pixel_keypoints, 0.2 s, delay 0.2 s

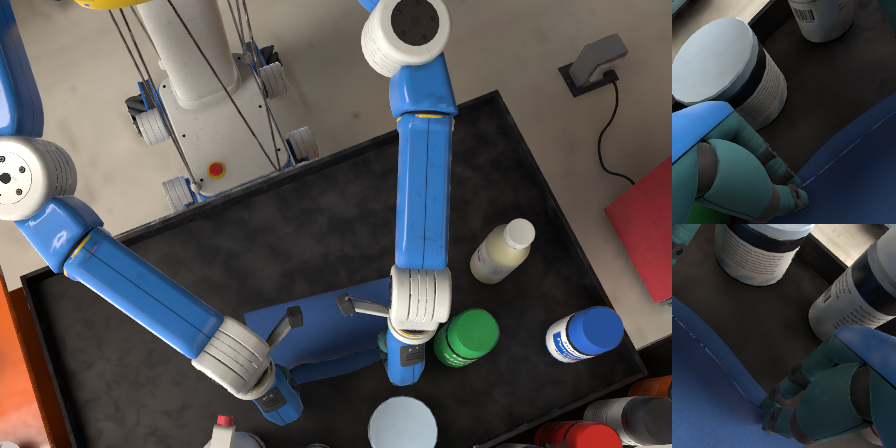R -78 228 1057, -5 -9 100, 41 91 10, 0, tips 14 41 125, 23 50 126, 6 45 63. L 73 184 1071, -20 -3 98, -23 -97 -7, 0, tips 15 -38 125, 17 -52 126, 6 -45 62. Base. Camera 2013, 1 -28 -96

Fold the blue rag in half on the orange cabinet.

R443771501442717501449743501t502488500i493517501m500499507 L572708501546668501551696501t500511499i499485500m500502509
